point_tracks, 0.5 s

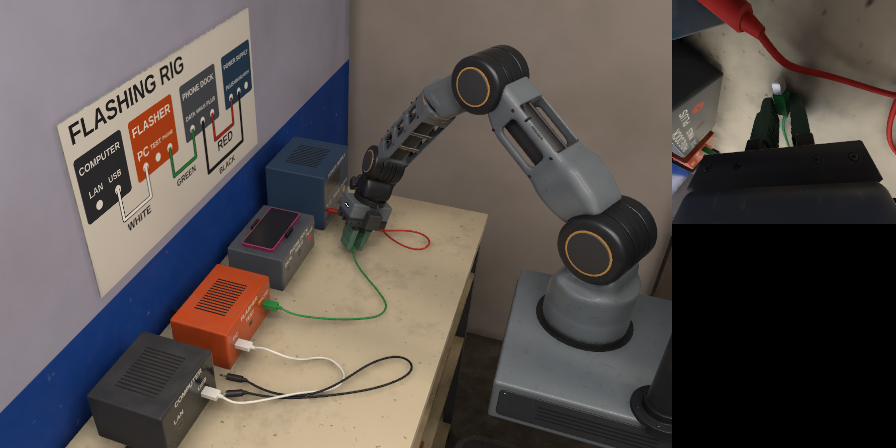R 36 38 1447, -33 85 42, 86 9 50, 16. Base. Camera 871, 0 -82 -57
0: (371.1, 192.4, 1.397)
1: (344.4, 239.7, 1.438)
2: (358.7, 240.9, 1.456)
base: (0.000, 0.000, 0.000)

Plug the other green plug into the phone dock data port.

0: (364.0, 192.3, 1.390)
1: (342.0, 240.6, 1.438)
2: (356.8, 240.4, 1.454)
